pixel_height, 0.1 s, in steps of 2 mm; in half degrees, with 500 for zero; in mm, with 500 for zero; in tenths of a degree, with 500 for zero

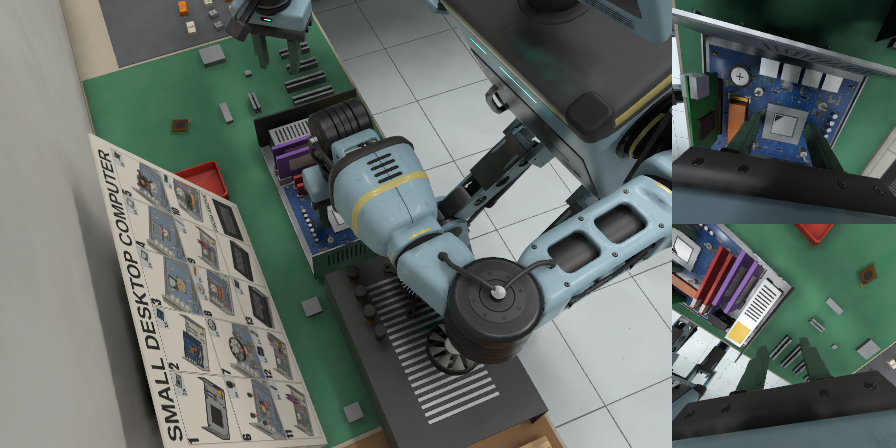R -108 685 720, 1 100 0, -96 1 26, 43. L -6 814 508, 0 100 0, -93 0 -37, 59. Base. Camera 1641, -2 86 51, 100 2 0

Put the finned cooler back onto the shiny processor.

L342205424500500500500
